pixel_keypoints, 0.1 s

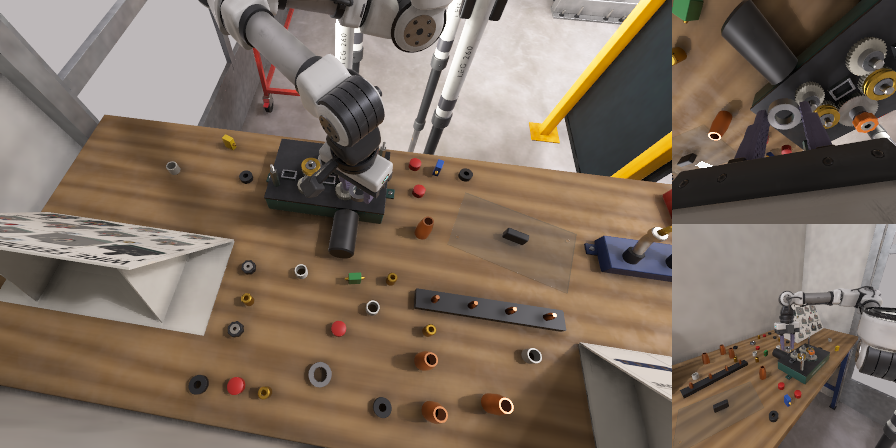R 42 -64 596, 11 33 94, -80 -54 28, 38. Base. Camera 609, 0 -44 -90

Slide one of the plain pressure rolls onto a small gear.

R505385534521445531500427525 B500500500
